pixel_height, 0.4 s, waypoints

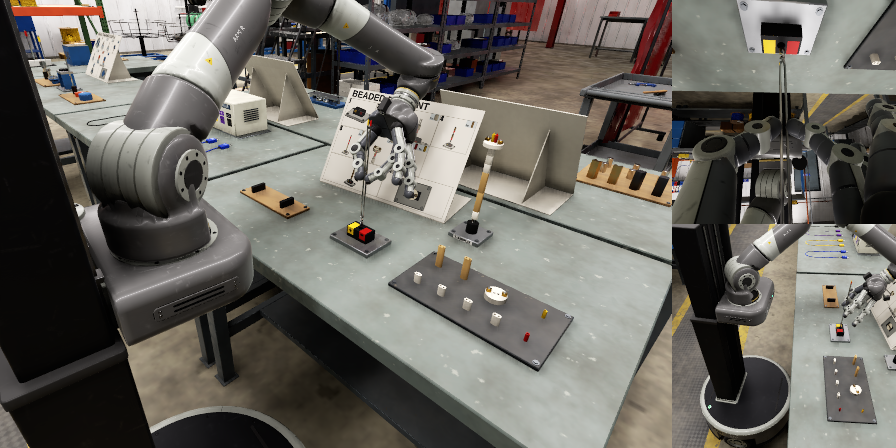R 76 331 805, -44 71 -55, 74 -6 -67, 4, tips 0 -15 175, 30 100 175, 0 12 177, -30 96 176. Camera 504, 1 50 87, 100 -2 0

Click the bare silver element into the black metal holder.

R366176164500500500496t500517492i500500500m500473486r500500500
